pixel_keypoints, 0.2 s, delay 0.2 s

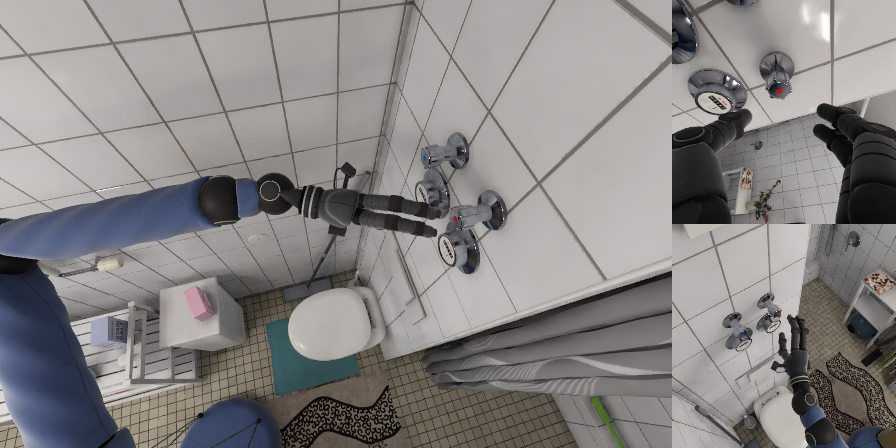R 145 1 537, 98 21 -3, -2 -9 -100, 84, tips 0 -54 177, 15 53 178, -15 53 178. Camera 2152, 1 -46 -89

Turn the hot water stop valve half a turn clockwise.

R517512482573511507592488505t500500500i500500500m500500500
